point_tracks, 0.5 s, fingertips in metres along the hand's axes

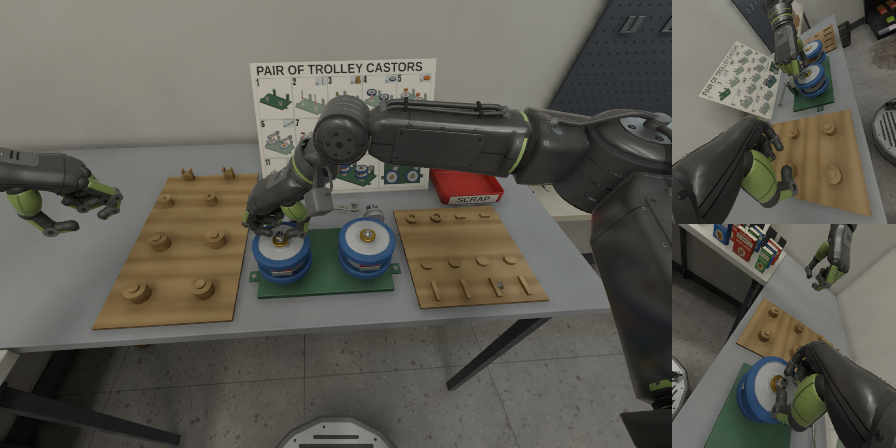R -95 22 487, 1 67 74, -100 -6 7, 11, tips 17 29 107, 17 65 108, 6 44 74, -10 40 66, -22 39 60. L -367 0 432, 0 66 75, -83 42 -36, 13, tips 18 -27 106, 17 -67 107, 6 -44 75, -10 -40 66, -22 -39 59. Base. Head 0 48. Camera 489, 0 -67 -75
0: (266.6, 181.0, 0.398)
1: (288.5, 236.3, 0.486)
2: (270.7, 235.1, 0.488)
3 thumb: (0.017, 0.029, 0.107)
4 index: (0.017, 0.065, 0.108)
5 middle: (0.006, 0.044, 0.074)
6 ring: (-0.010, 0.040, 0.066)
7 little: (-0.022, 0.039, 0.060)
10: (27.3, 157.5, 0.341)
11: (79.5, 227.9, 0.426)
12: (104.4, 218.7, 0.438)
13 thumb: (0.018, -0.027, 0.106)
14 index: (0.017, -0.067, 0.107)
15 middle: (0.006, -0.044, 0.075)
16 ring: (-0.010, -0.040, 0.066)
17 little: (-0.022, -0.039, 0.059)
base: (0.000, 0.000, 0.000)
head: (0.001, 0.839)

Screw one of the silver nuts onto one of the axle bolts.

0: (265.2, 183.5, 0.396)
1: (284.9, 232.1, 0.494)
2: (271.2, 243.0, 0.478)
5 middle: (0.006, 0.044, 0.073)
10: (27.1, 157.5, 0.341)
11: (79.2, 228.0, 0.425)
12: (104.3, 218.7, 0.438)
16 ring: (-0.010, -0.040, 0.065)
17 little: (-0.022, -0.039, 0.060)
head: (0.004, 0.837)
